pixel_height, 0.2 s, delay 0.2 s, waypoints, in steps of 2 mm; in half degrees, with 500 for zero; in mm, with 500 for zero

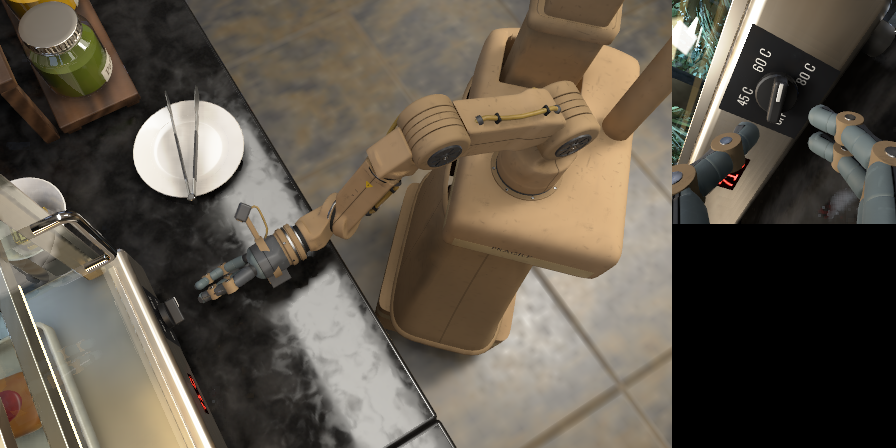R -185 809 212, -86 4 -51, -23 86 45, 30, tips 0 -23 122, 10 22 123, -10 22 123. Camera 1761, 0 93 37, 100 0 0

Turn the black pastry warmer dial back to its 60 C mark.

R203294475471503488501t500500500i500500500m500500500
